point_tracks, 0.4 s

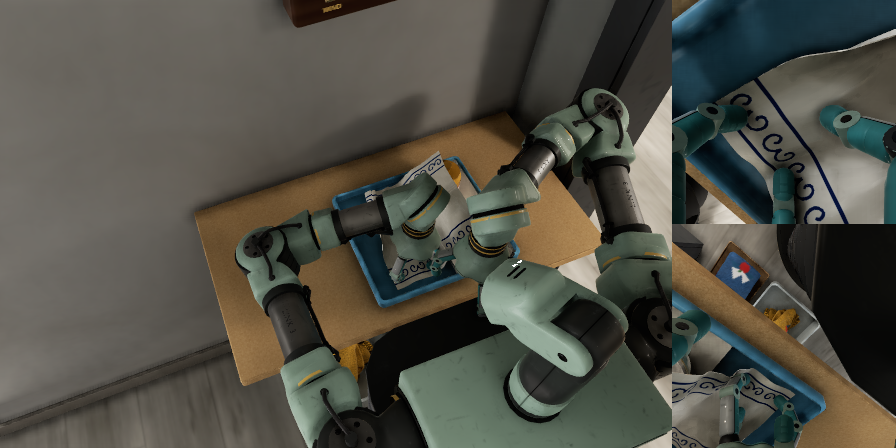R 245 111 973, 5 54 84, -85 46 -25, 116, tips 0 -66 147, 57 33 147, -57 33 147. L 157 78 1112, 5 50 87, -35 -80 48, 60, tips 0 38 147, 33 -19 146, -33 -19 147. Base. Camera 1006, -5 -54 -84
0: (482.7, 250.9, 0.873)
1: (500.1, 266.0, 0.990)
2: (440.5, 303.1, 0.956)
3: (0.000, -0.066, 0.147)
4: (0.057, 0.033, 0.147)
5: (-0.057, 0.033, 0.147)
10: (415.4, 232.8, 1.008)
11: (402.9, 244.8, 1.132)
12: (419.2, 277.3, 1.093)
13: (0.000, 0.038, 0.147)
14: (0.033, -0.019, 0.146)
15: (-0.033, -0.019, 0.147)
base: (0.000, 0.000, 0.000)

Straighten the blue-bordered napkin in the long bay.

0: (482.3, 250.9, 0.873)
1: (500.0, 265.9, 0.990)
2: (440.3, 303.1, 0.956)
4: (0.057, 0.034, 0.147)
5: (-0.057, 0.034, 0.147)
10: (417.5, 231.4, 1.014)
11: (402.1, 238.8, 1.143)
12: (423.4, 281.2, 1.092)
13: (0.000, 0.045, 0.147)
14: (0.053, -0.030, 0.146)
15: (-0.039, -0.023, 0.146)
base: (0.000, 0.000, 0.001)
